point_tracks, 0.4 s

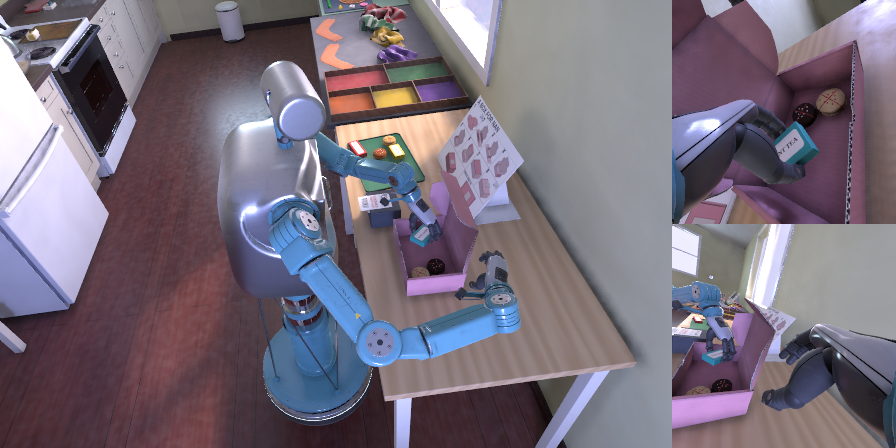R 376 126 1181, -12 16 98, 49 -85 20, 57, tips 15 11 124, 21 82 126, 4 83 125. L 288 37 1489, 9 71 70, -75 -42 51, 50, tips 15 -14 124, 21 -78 125, 4 -79 125. Base. Camera 1166, -9 -71 -70
0: (499.7, 268.1, 1.063)
1: (471.7, 283.7, 1.173)
2: (484.1, 258.3, 1.188)
3: (0.015, 0.011, 0.124)
4: (0.021, 0.082, 0.126)
5: (0.004, 0.083, 0.125)
10: (423.8, 207.7, 1.405)
11: (413.1, 229.7, 1.507)
12: (430.9, 238.7, 1.471)
13: (0.015, -0.014, 0.124)
14: (0.021, -0.078, 0.125)
15: (0.004, -0.079, 0.125)
base: (0.000, 0.000, 0.000)

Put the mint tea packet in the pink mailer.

0: (499.6, 268.2, 1.063)
1: (471.7, 283.7, 1.173)
2: (484.1, 258.3, 1.188)
4: (0.021, 0.083, 0.126)
10: (422.3, 219.6, 1.442)
11: (414.0, 241.3, 1.540)
12: (427.7, 248.4, 1.512)
13: (0.016, -0.029, 0.122)
14: (0.020, -0.068, 0.123)
15: (0.004, -0.074, 0.124)
